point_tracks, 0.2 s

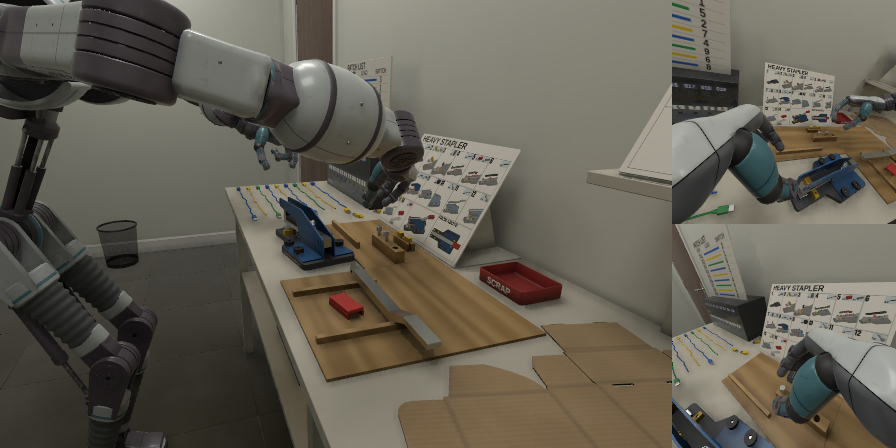R 97 -60 995, -40 61 69, 73 -24 64, 33, tips 21 31 153, 33 84 155, 9 85 154. L -163 -175 1217, 21 88 -43, -95 9 -29, 34, tips 21 -20 153, 21 -95 154, 9 -55 93. Camera 385, 0 -96 -30
0: (401.5, 161.7, 0.913)
1: (368.2, 200.1, 0.978)
2: (383.3, 195.5, 1.012)
3: (0.021, 0.031, 0.153)
4: (0.033, 0.084, 0.155)
5: (0.009, 0.085, 0.154)
10: (272.3, 130.0, 1.269)
11: (269.1, 162.9, 1.209)
12: (287.8, 162.0, 1.225)
13: (0.021, -0.020, 0.153)
14: (0.021, -0.095, 0.154)
15: (0.009, -0.055, 0.093)

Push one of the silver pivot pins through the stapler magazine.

0: (405.2, 165.1, 0.909)
1: (371.8, 199.7, 0.985)
2: (389.2, 196.0, 1.014)
10: (272.3, 130.1, 1.269)
11: (269.1, 163.0, 1.209)
12: (287.8, 162.1, 1.225)
14: (0.021, -0.096, 0.154)
